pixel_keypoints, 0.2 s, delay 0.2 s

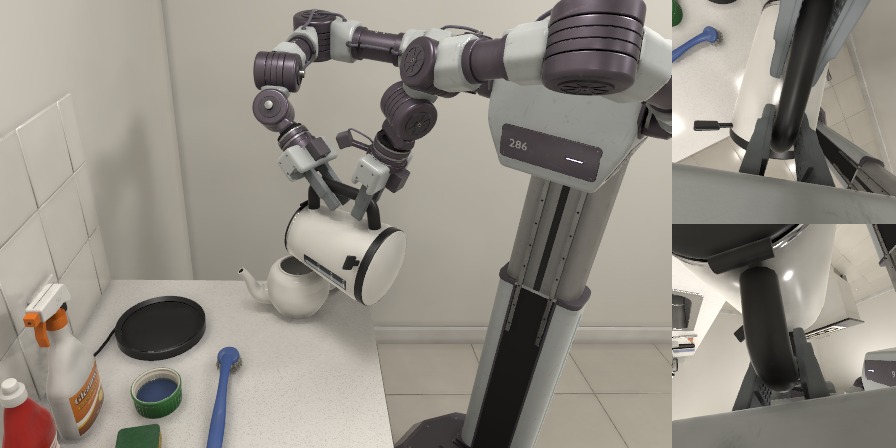R 12 -34 950, 58 81 -9, 61 -36 71, 23. L 46 -18 933, -30 70 65, 60 -39 70, 23. Camera 740, 5 -87 -49

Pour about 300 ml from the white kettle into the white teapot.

R469396501502475510508469492 L548407498527479490521485507
